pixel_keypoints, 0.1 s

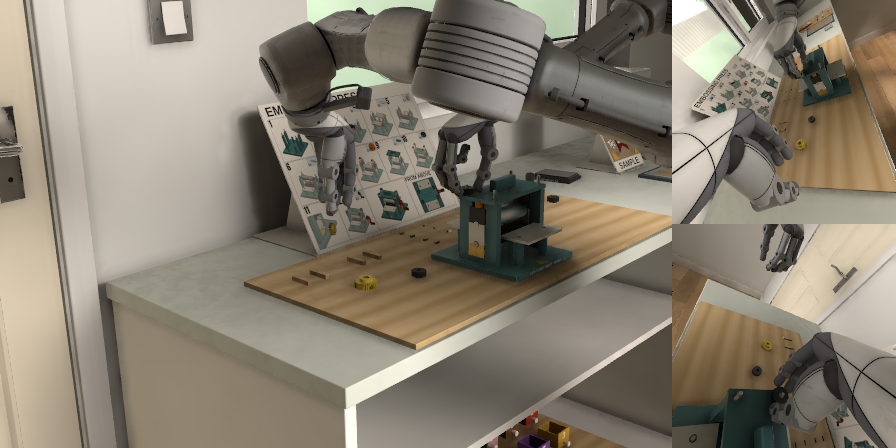R 220 -66 1470, 3 96 29, -97 10 -23, 21, tips 15 31 134, 25 69 136, 6 69 135, -11 44 71. L 1 -33 1228, 3 96 29, -27 29 -92, 29, tips 15 -28 134, 25 -74 135, 7 -74 135, -12 -74 131. Base. Camera 1281, -3 -96 -29

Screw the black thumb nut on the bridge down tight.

R630335500638440500620442501t500500501i500494500m500495500r500500499 L497337500t500499500i500499500m500499500r500500500
